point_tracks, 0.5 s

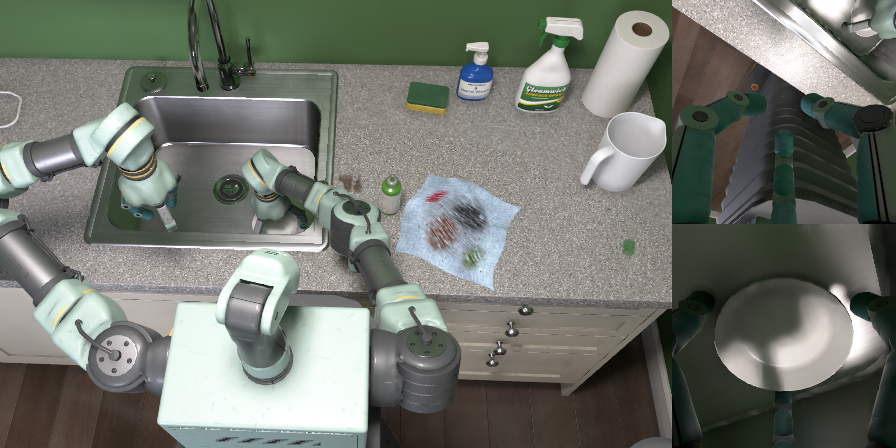R -149 0 1615, 3 48 88, 47 77 -44, 120, tips 0 -69 147, 58 34 146, -58 33 147. L -315 -20 1194, 2 48 88, 46 -78 42, 34, tips 0 25 147, 22 -12 147, -22 -12 147. Camera 2169, -2 -48 -88
0: (268.7, 197.9, 1.510)
1: (262.3, 201.6, 1.645)
2: (286.6, 245.3, 1.584)
3: (0.000, -0.069, 0.147)
4: (0.058, 0.034, 0.146)
5: (-0.058, 0.033, 0.147)
10: (143.4, 175.8, 1.089)
11: (170.0, 200.4, 1.206)
12: (152.9, 223.5, 1.183)
13: (0.000, 0.025, 0.147)
14: (0.022, -0.012, 0.147)
15: (-0.022, -0.012, 0.147)

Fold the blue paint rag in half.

0: (267.7, 193.3, 1.492)
1: (261.1, 197.1, 1.628)
2: (286.1, 241.9, 1.566)
3: (0.000, -0.070, 0.147)
4: (0.059, 0.034, 0.146)
5: (-0.060, 0.035, 0.147)
10: (143.3, 175.7, 1.089)
11: (169.9, 200.4, 1.205)
12: (152.8, 223.4, 1.183)
13: (0.000, 0.025, 0.146)
14: (0.022, -0.013, 0.146)
15: (-0.022, -0.013, 0.146)
